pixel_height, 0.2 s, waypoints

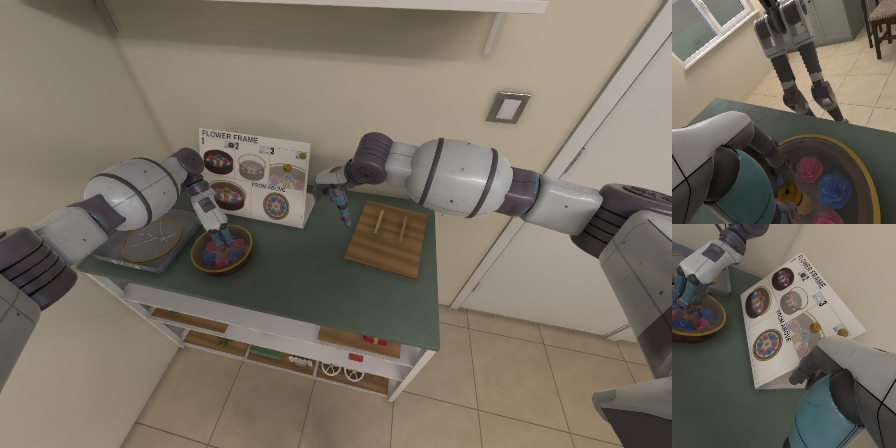R -13 542 556, 0 100 1, -65 0 76, 85, tips 21 -14 152, 22 128 153, 8 54 93. L -370 668 537, 0 100 0, -70 0 71, 16, tips 22 -40 153, 34 -80 155, 9 -73 153. Base. Head -9 48. Camera 733, 0 74 68, 100 0 0

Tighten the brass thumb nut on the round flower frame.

R331208189500500500501t501500500i500502500m500500500 L220240064500519501485t500486496i498514496m500502499 B500500500
